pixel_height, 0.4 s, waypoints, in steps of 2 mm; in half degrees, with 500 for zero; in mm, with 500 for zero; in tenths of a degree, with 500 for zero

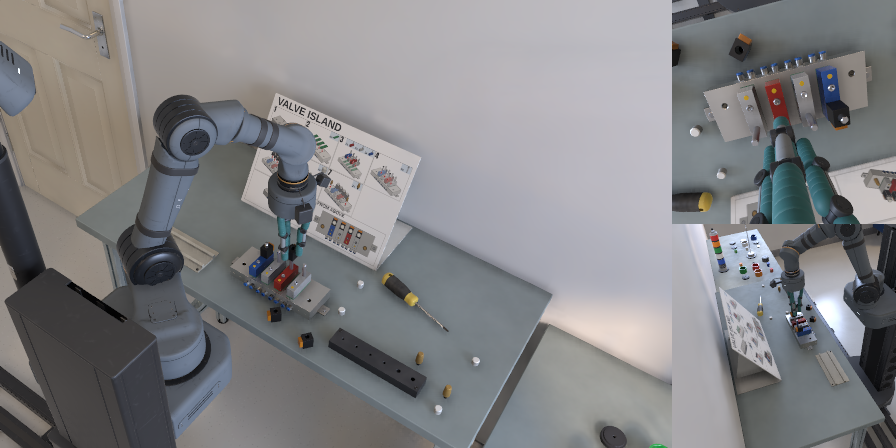R -21 1099 1046, 0 100 -1, -100 0 8, 24. Base. Camera 2087, 5 69 72, 100 -7 0

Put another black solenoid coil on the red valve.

R289251489500500500494 B500500500
